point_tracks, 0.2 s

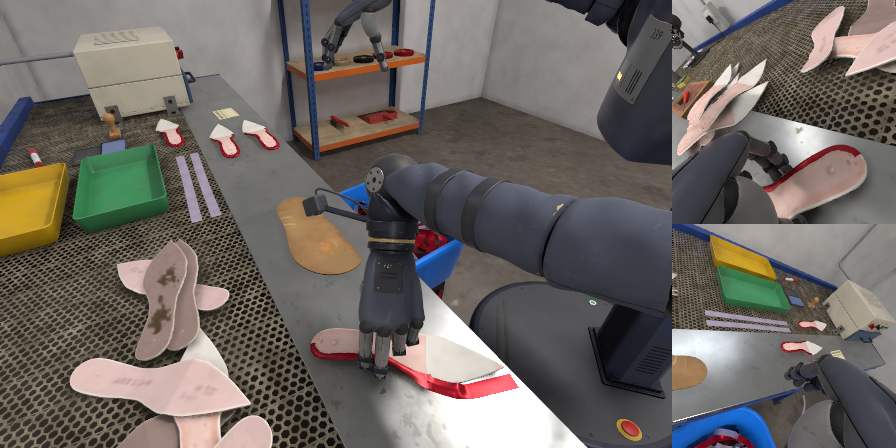R 38 -319 742, 4 81 59, -95 -16 28, 96, tips 15 -12 123, 21 106 124, 4 106 125, -13 107 122, -28 104 102. L 53 166 502, 4 81 59, 13 -59 80, 41, tips 15 -18 125, 24 -73 126, 6 -75 126, -10 -40 66, -22 -39 60. Camera 447, -4 -81 -59
0: (353.4, -6.8, 0.671)
1: (382.6, 64.6, 0.726)
2: (326.9, 62.5, 0.758)
3: (0.015, -0.012, 0.123)
4: (0.021, 0.106, 0.124)
5: (0.004, 0.106, 0.125)
6: (-0.013, 0.107, 0.122)
7: (-0.028, 0.104, 0.102)
10: (376.3, 282.4, 0.432)
11: (374.8, 327.1, 0.527)
12: (372.7, 365.6, 0.478)
13: (0.015, -0.018, 0.125)
14: (0.024, -0.073, 0.126)
15: (0.006, -0.075, 0.126)
16: (-0.010, -0.040, 0.066)
17: (-0.022, -0.039, 0.060)

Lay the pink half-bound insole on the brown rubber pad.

0: (353.4, -6.8, 0.671)
1: (382.6, 64.5, 0.726)
2: (326.9, 62.5, 0.758)
10: (376.2, 282.3, 0.432)
11: (374.7, 327.2, 0.527)
12: (372.7, 365.2, 0.478)
13: (0.015, -0.016, 0.125)
14: (0.024, -0.067, 0.126)
15: (0.006, -0.076, 0.126)
16: (-0.010, -0.040, 0.067)
17: (-0.021, -0.039, 0.060)
